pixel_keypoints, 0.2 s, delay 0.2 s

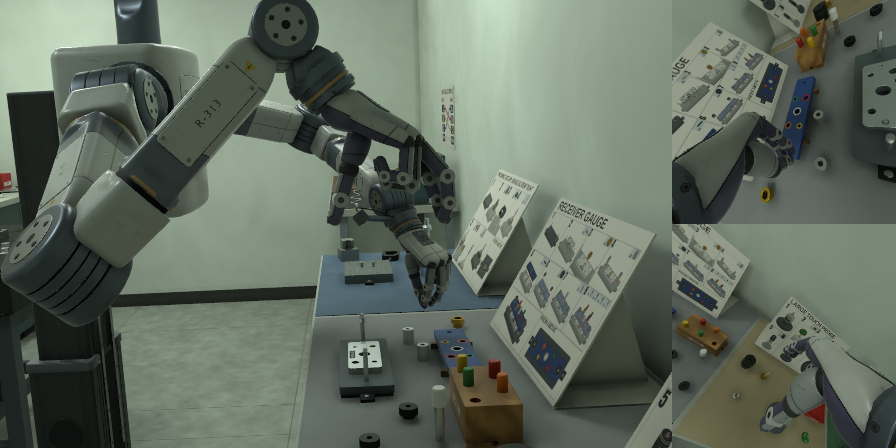R 58 -13 792, 5 99 16, 100 -5 -3, 96, tips 15 -12 123, 23 106 124, 6 106 125, -10 40 66, -21 39 59. L 177 150 1420, 5 98 17, -63 -10 77, 0, tips 15 -41 124, 24 -51 126, 6 -53 125, -10 -40 66, -21 -39 60. Base. Camera 475, -5 -99 -16

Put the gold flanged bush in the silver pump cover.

R547317501t500500500i499500500m500500500r500500500l501500501 L590522507587608507595611507t500498498i499498499m500497499r500500498l500500498 B500500500
